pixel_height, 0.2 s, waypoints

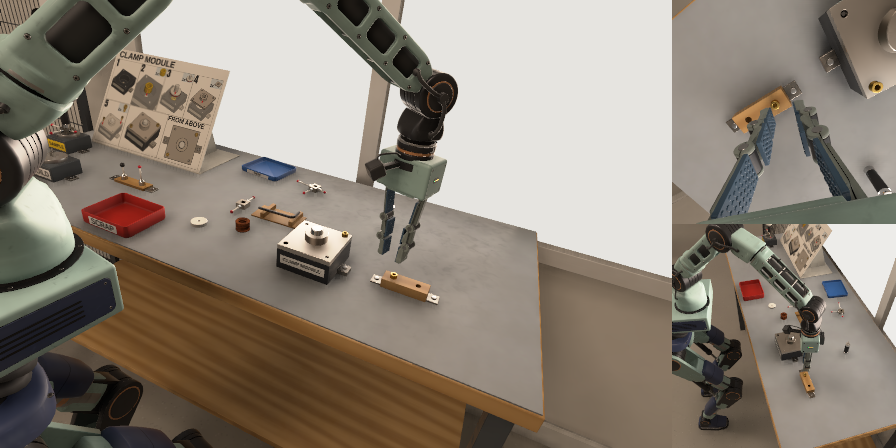R 150 385 613, 0 100 0, -76 0 65, 26. Base. Camera 468, 5 49 87, 99 -11 0

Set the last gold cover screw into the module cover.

R396255070500447500500 B500500500
